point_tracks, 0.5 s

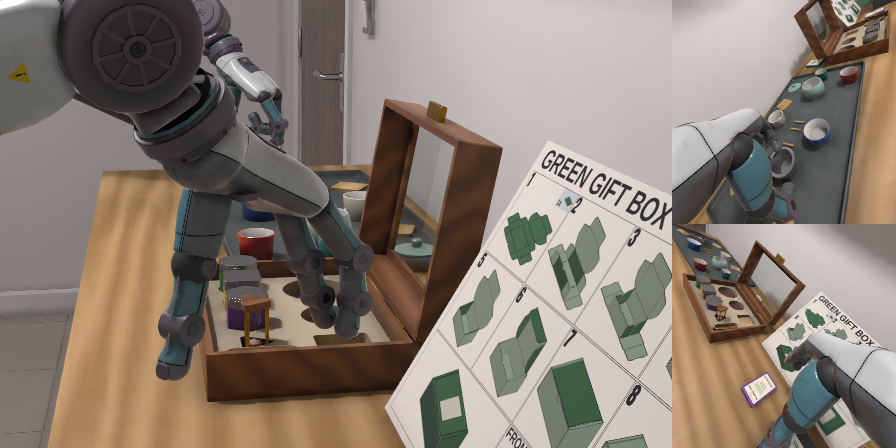R -56 78 715, -1 97 25, 74 -16 65, 119, tips 21 -14 152, 30 130 154, 6 130 155. L -148 -135 1756, -1 97 23, -86 -13 50, 35, tips 23 -19 141, 23 -96 142, 8 -54 93. Base. Camera 423, 1 -97 -26
0: (257.1, 167.7, 0.685)
1: (176.5, 354.0, 0.670)
2: (329.7, 309.7, 0.760)
3: (0.021, -0.014, 0.152)
4: (0.030, 0.130, 0.154)
5: (0.006, 0.130, 0.155)
10: (250.8, 78.8, 1.728)
11: (238.9, 145.4, 1.770)
12: (264.4, 148.2, 1.742)
13: (0.023, -0.019, 0.141)
14: (0.023, -0.096, 0.142)
15: (0.008, -0.054, 0.093)
base: (0.000, 0.000, 0.000)

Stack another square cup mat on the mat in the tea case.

0: (257.3, 167.7, 0.685)
1: (176.6, 354.0, 0.670)
2: (329.9, 309.8, 0.760)
3: (0.021, -0.013, 0.152)
10: (246.1, 87.9, 1.820)
11: (233.3, 150.8, 1.861)
12: (259.3, 153.5, 1.839)
13: (0.024, -0.020, 0.141)
14: (0.023, -0.097, 0.142)
